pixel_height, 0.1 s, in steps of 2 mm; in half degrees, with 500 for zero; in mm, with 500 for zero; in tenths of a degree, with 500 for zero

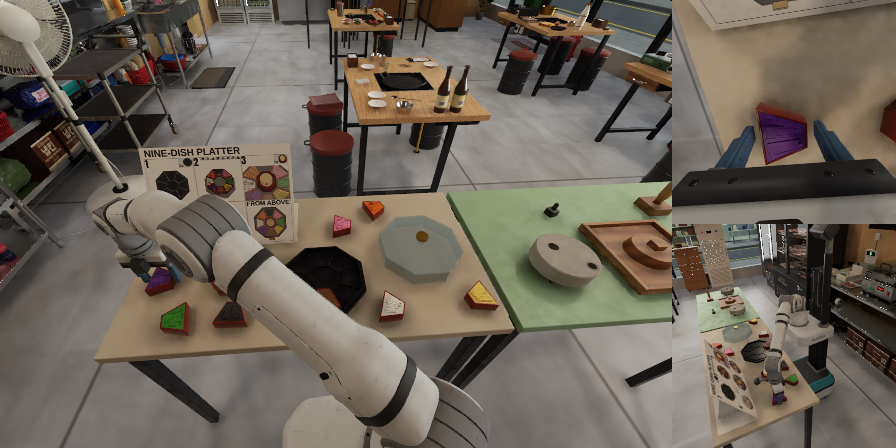R -471 655 455, 0 100 0, 100 0 3, 74. Base. Camera 1486, 0 70 71, 100 0 0

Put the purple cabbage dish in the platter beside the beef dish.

R161277414499500500500
